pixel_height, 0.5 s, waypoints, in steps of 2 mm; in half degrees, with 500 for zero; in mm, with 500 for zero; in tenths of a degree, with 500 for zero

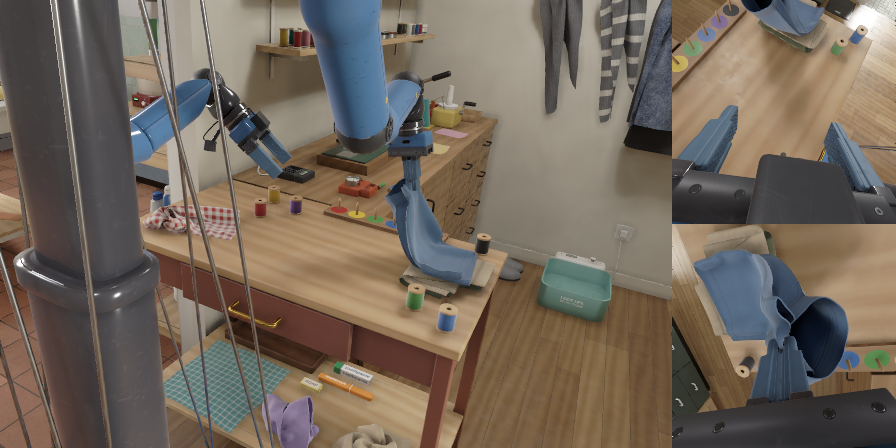R 211 405 1138, 19 98 -10, -86 21 46, 4. L -102 361 1093, 71 70 -7, -10 1 -99, 94. Base. Camera 1419, 3 42 91, 100 -7 0

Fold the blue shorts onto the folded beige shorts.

R416190500503500506496 L279163529 B500500500
